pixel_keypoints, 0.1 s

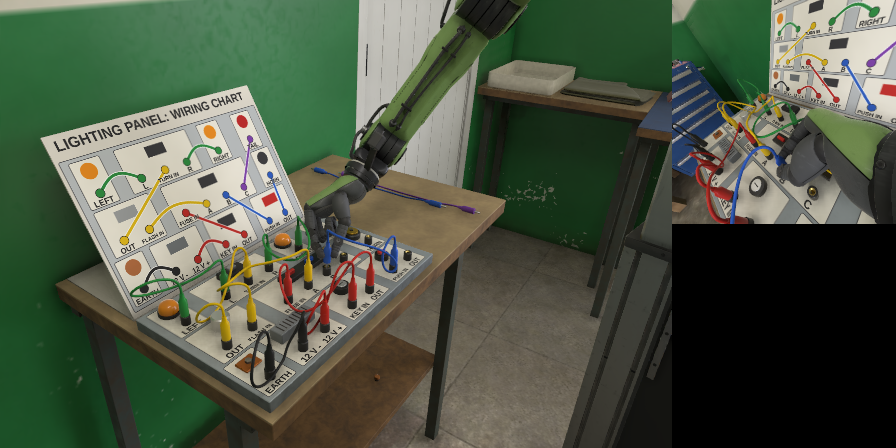R -15 45 873, 3 94 -34, -98 10 19, 0, tips 11 37 124, 17 57 125, 7 45 63, -10 43 56. Camera 1332, 1 -88 -47

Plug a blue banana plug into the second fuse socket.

R489442500496538500485540500t507528488i504473487m500500500r500500500
